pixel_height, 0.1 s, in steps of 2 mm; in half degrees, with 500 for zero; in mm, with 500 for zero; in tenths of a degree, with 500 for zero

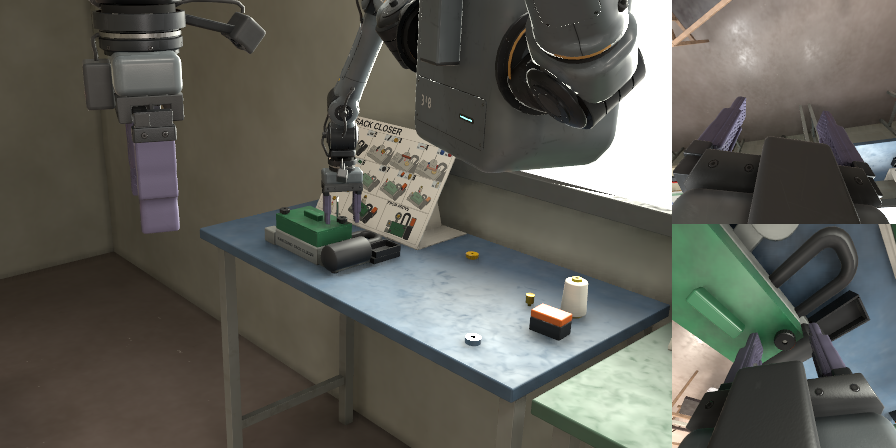R 18 625 1816, 0 100 0, 98 0 18, 62. L -152 197 620, 0 100 0, -31 0 95, 94. Base. Camera 1550, 0 33 94, 100 -1 0

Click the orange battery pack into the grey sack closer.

R342211470 L152196677 B500500500
